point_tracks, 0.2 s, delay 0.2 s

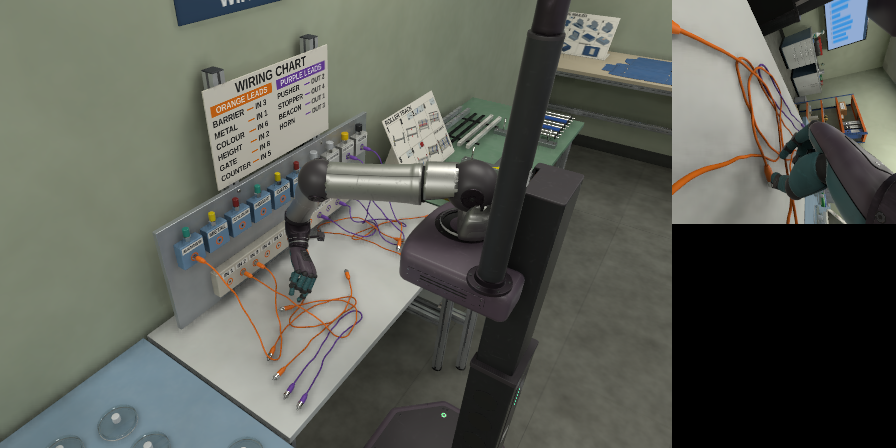R -118 208 1458, -40 91 14, 63 38 -68, 12, tips 15 28 125, 16 66 126, 7 44 75, -10 41 66, -21 39 60. Base. Camera 1055, 0 -82 -58
0: (311.0, 257.1, 1.441)
1: (292.1, 291.0, 1.469)
2: (298.3, 296.1, 1.447)
3: (0.015, 0.028, 0.125)
4: (0.016, 0.066, 0.126)
5: (0.007, 0.044, 0.075)
6: (-0.010, 0.041, 0.066)
7: (-0.021, 0.039, 0.060)
base: (0.000, 0.000, 0.000)

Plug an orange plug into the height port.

0: (304.8, 267.5, 1.449)
1: (286.0, 301.1, 1.476)
2: (292.1, 306.3, 1.454)
3: (0.015, 0.027, 0.124)
